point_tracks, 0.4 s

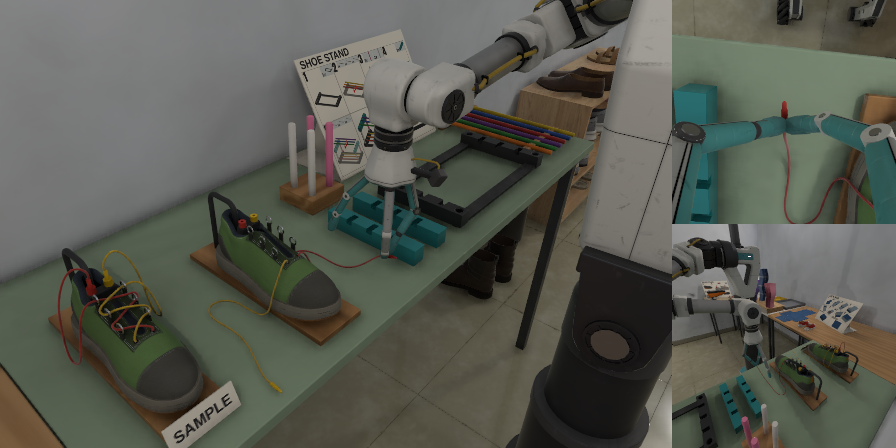R 86 47 934, -1 84 55, -91 22 -35, 70, tips 0 -4 199, 4 4 198, -99 57 192. Camera 1419, 1 -84 -54
0: (388.5, 189.9, 0.868)
1: (406.5, 243.6, 0.949)
2: (361.4, 255.9, 0.918)
3: (0.000, -0.004, 0.199)
4: (0.004, 0.004, 0.198)
5: (-0.099, 0.057, 0.192)

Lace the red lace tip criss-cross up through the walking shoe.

0: (377.6, 166.1, 0.838)
1: (397.2, 227.4, 0.911)
2: (347.2, 230.0, 0.901)
3: (0.000, 0.001, 0.198)
4: (-0.002, -0.003, 0.195)
